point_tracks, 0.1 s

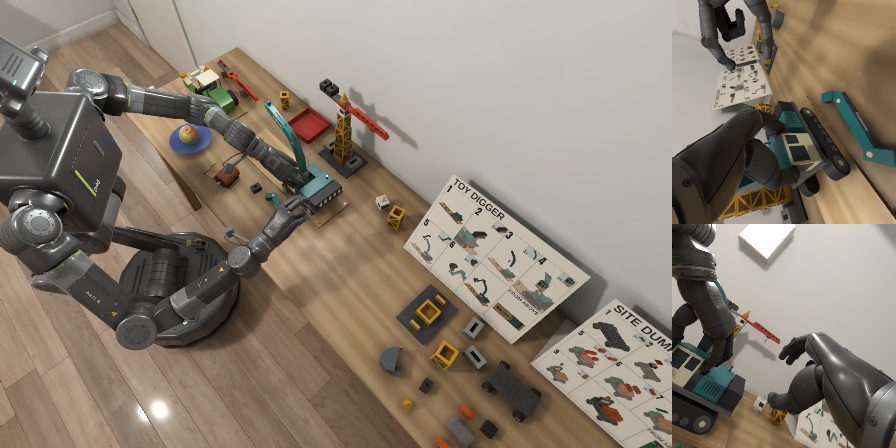R -103 -40 1123, 59 -30 75, 35 -74 -57, 54, tips 15 12 124, 24 82 126, 6 81 126, -10 40 66, -21 39 59. L -142 -152 1258, 39 12 91, -67 -64 37, 49, tips 15 -13 124, 24 -77 125, 7 -77 125, -10 -43 56, -22 -42 51. Base. Camera 1138, 0 -49 -87
0: (269.7, 221.2, 1.033)
1: (295.8, 218.6, 1.144)
2: (303.4, 199.2, 1.102)
3: (0.015, 0.012, 0.124)
4: (0.024, 0.082, 0.126)
5: (0.006, 0.081, 0.126)
6: (-0.010, 0.040, 0.066)
7: (-0.021, 0.039, 0.059)
10: (271.4, 166.9, 1.149)
11: (284.6, 170.1, 1.271)
12: (297.9, 182.7, 1.246)
13: (0.015, -0.013, 0.124)
14: (0.024, -0.077, 0.125)
15: (0.007, -0.077, 0.125)
16: (-0.010, -0.043, 0.056)
17: (-0.022, -0.042, 0.051)
base: (0.000, 0.000, 0.000)

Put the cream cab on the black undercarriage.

0: (269.6, 221.2, 1.033)
1: (295.7, 218.6, 1.144)
2: (303.3, 199.2, 1.102)
10: (271.3, 167.1, 1.148)
11: (284.2, 170.0, 1.271)
12: (298.0, 182.9, 1.245)
13: (0.015, -0.012, 0.124)
14: (0.024, -0.078, 0.125)
15: (0.007, -0.079, 0.126)
17: (-0.022, -0.042, 0.050)
